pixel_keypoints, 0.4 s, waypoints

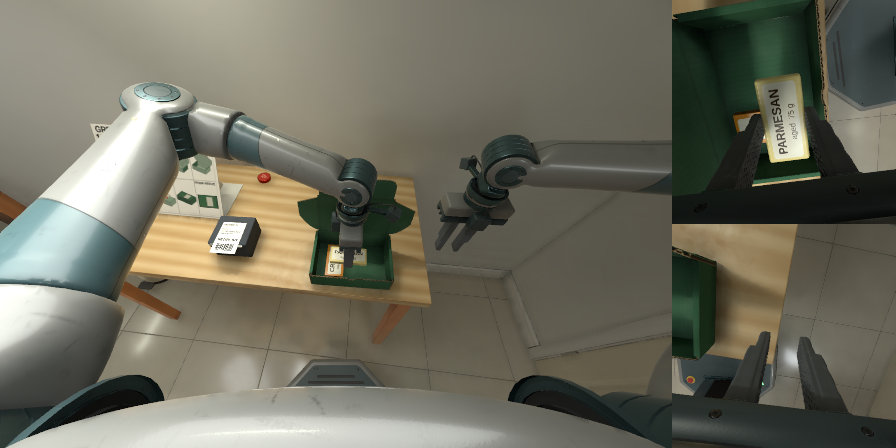R 290 54 583, 0 61 79, 100 6 -5, 32. L 35 83 616, -1 61 79, -8 79 -61, 48. Base. Head 0 52. Camera 1466, 0 -61 -79

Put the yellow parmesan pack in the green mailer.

R631485500 L533509505528561509528533501 B500500500 E500500
